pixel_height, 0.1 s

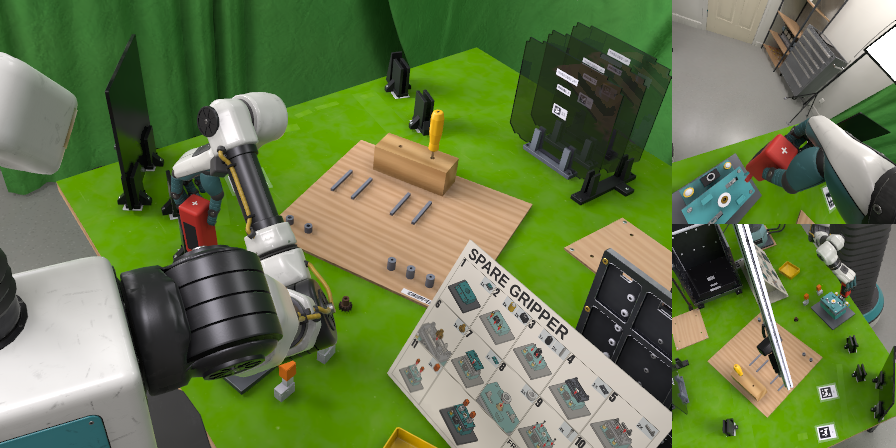R -205 795 941, -1 100 -2, -95 0 30, 33, tips 26 21 126, 19 71 127, 2 68 126, -12 59 122, -27 61 109. Base. Camera 1088, 2 66 75, 100 -3 0

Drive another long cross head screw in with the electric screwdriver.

R199206301500500500486t495546481i501469489m502484494r500500500l500499500 B500500500
